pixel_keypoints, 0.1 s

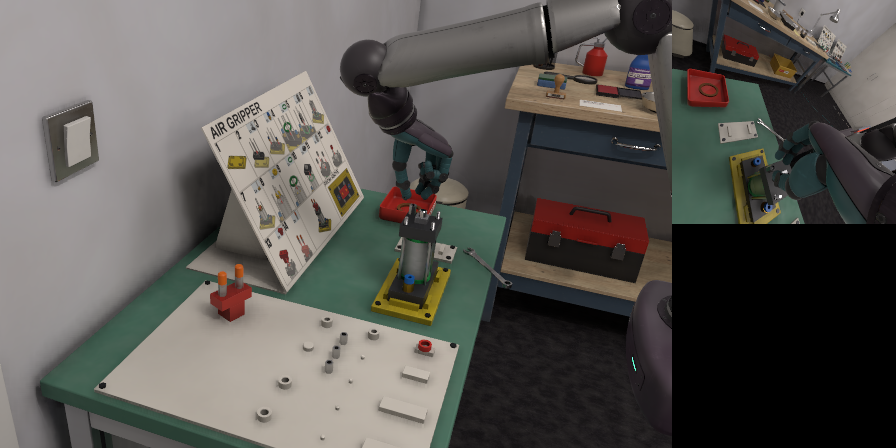R 128 -56 1032, -5 89 45, 90 -15 41, 14, tips 15 32 124, 24 61 125, 6 62 125, -10 40 66, -22 39 59. Base. Camera 588, 6 -89 -46

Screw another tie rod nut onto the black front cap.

R586340499567450498587444501t500500500i500500500r500500500l500500500
